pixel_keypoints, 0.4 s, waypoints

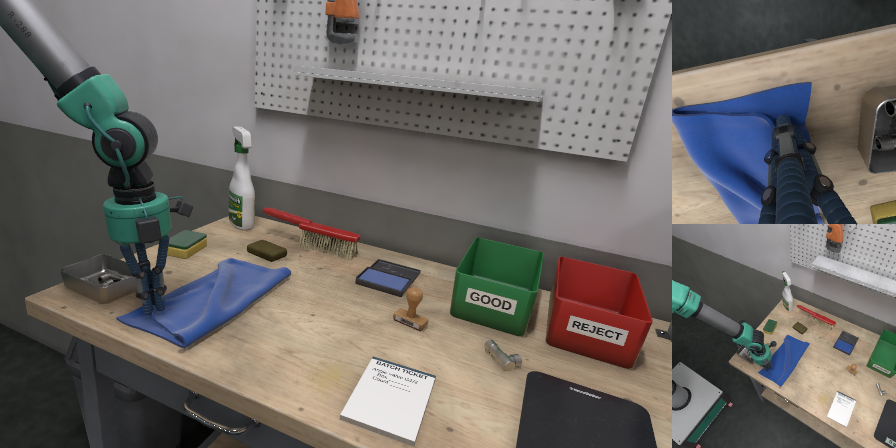R -330 145 834, 1 94 34, -100 4 -8, 8. Camera 468, 8 -94 -34

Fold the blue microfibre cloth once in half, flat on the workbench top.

R301510483320603484302605484
